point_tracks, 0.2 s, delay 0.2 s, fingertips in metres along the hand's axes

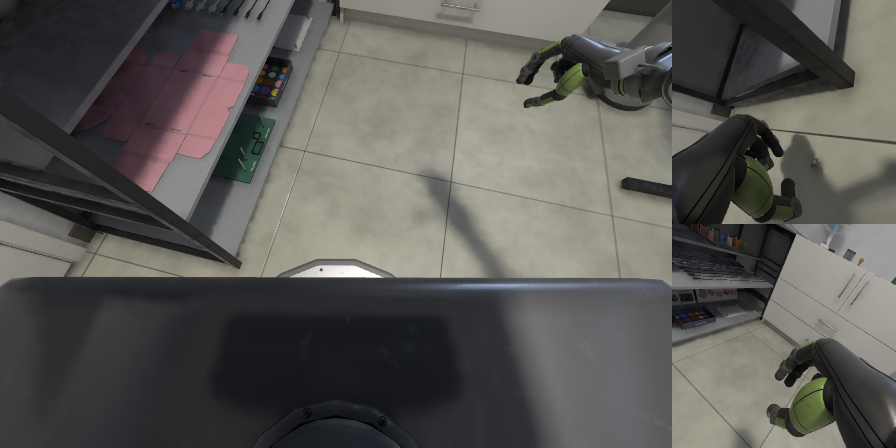R 353 -245 502, -26 13 96, -8 -99 11, 29, tips 15 25 125, 23 69 125, 6 69 125, -10 40 66, -22 39 59. L -411 241 868, -26 48 84, 52 80 -30, 17, tips 17 -23 107, 17 -67 108, 6 -44 74, -10 -40 66, -21 -40 59. Base. Head 0 69. Camera 951, 0 -37 -93
0: (608.2, 37.7, 0.388)
1: (530.7, 101.3, 0.500)
2: (526.4, 76.0, 0.505)
3 thumb: (0.015, 0.025, 0.125)
4 index: (0.023, 0.069, 0.125)
5 middle: (0.006, 0.069, 0.125)
6 ring: (-0.010, 0.040, 0.066)
7 little: (-0.022, 0.039, 0.059)
10: (198.6, 289.1, 0.767)
11: (206.6, 305.0, 0.862)
12: (202.2, 294.5, 0.873)
13 thumb: (0.017, -0.023, 0.107)
14 index: (0.017, -0.067, 0.108)
15 middle: (0.006, -0.044, 0.074)
16 ring: (-0.010, -0.040, 0.066)
17 little: (-0.021, -0.040, 0.059)
base: (0.000, 0.000, 0.000)
head: (0.002, 1.198)

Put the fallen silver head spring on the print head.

0: (608.3, 37.9, 0.388)
1: (530.8, 101.4, 0.500)
2: (526.4, 76.1, 0.505)
5 middle: (0.006, 0.068, 0.125)
7 little: (-0.021, 0.039, 0.060)
10: (212.0, 283.5, 0.800)
11: (213.4, 300.5, 0.890)
12: (210.2, 290.6, 0.901)
13 thumb: (0.017, -0.025, 0.106)
14 index: (0.017, -0.064, 0.108)
15 middle: (0.006, -0.044, 0.073)
17 little: (-0.021, -0.039, 0.059)
head: (0.005, 1.197)
